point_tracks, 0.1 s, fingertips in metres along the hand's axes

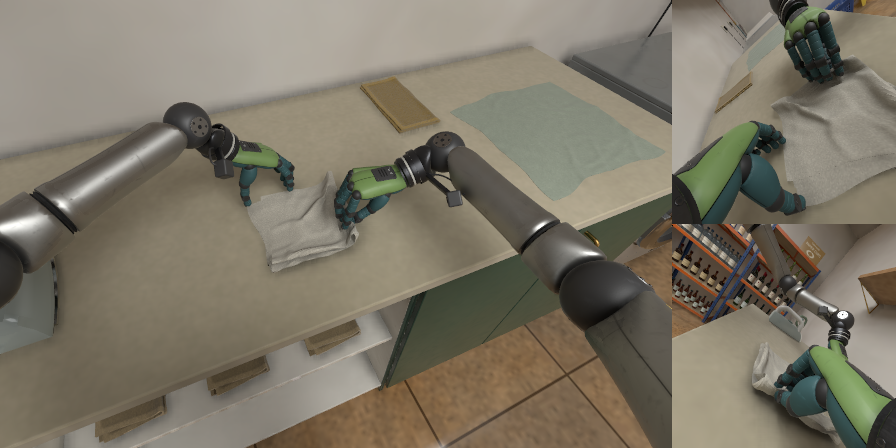R 22 -5 678, -48 66 58, -83 -13 -53, 0, tips 14 39 124, 22 50 126, 2 48 125, -13 47 122, -28 48 109. L -144 -67 740, 0 64 77, -86 40 -33, 80, tips 15 1 124, 21 -94 125, 4 -94 125, -12 -94 122, -27 -92 108. Camera 547, 0 -64 -77
0: (379.8, 175.2, 0.608)
1: (350.2, 221.3, 0.683)
2: (341.8, 219.9, 0.673)
3 thumb: (0.014, 0.039, 0.124)
4 index: (0.022, 0.050, 0.126)
5 middle: (0.002, 0.048, 0.125)
6 ring: (-0.013, 0.047, 0.122)
7 little: (-0.028, 0.048, 0.109)
10: (257.9, 146.2, 0.648)
11: (245.5, 200.4, 0.724)
12: (288.5, 183.2, 0.757)
13 thumb: (0.015, 0.001, 0.124)
14 index: (0.021, -0.094, 0.125)
15 middle: (0.004, -0.094, 0.125)
16 ring: (-0.012, -0.094, 0.122)
17 little: (-0.027, -0.092, 0.108)

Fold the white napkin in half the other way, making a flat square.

0: (379.9, 175.2, 0.608)
1: (350.3, 221.3, 0.683)
2: (341.8, 219.9, 0.672)
3 thumb: (0.021, 0.079, 0.102)
4 index: (0.018, 0.026, 0.112)
5 middle: (0.005, 0.038, 0.119)
7 little: (-0.028, 0.049, 0.109)
10: (259.0, 149.5, 0.653)
11: (246.5, 202.9, 0.729)
12: (289.3, 186.0, 0.761)
13 thumb: (0.015, 0.000, 0.124)
17 little: (-0.028, -0.095, 0.107)
